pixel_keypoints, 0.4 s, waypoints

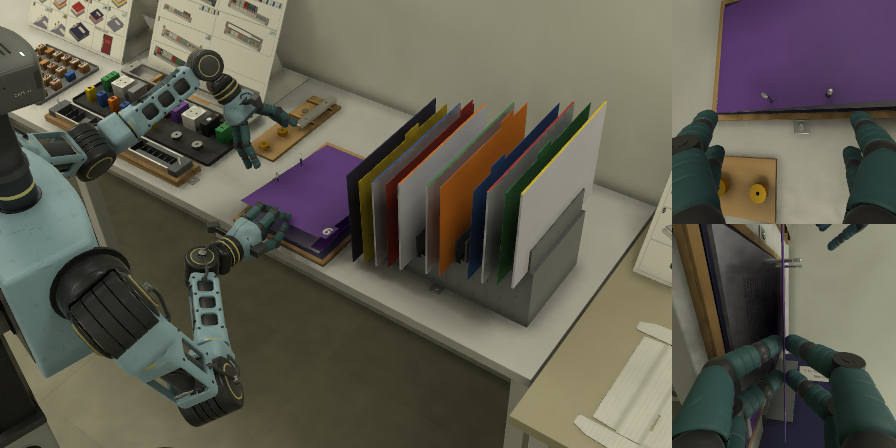R -117 -13 1751, 62 -45 64, 2 -81 -58, 0, tips 19 -8 130, 19 8 131, -19 8 131, -19 -7 131. L -146 -180 1876, 58 69 43, -58 72 -38, 112, tips 19 66 131, 19 -66 131, -19 -66 131, -19 66 131. Base. Camera 1211, -7 -74 -67

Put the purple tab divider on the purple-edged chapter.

R404515496442504505444487506t500498500i500502500m500502500r500498500 L399316500415408500451347500m500500500 B500500500
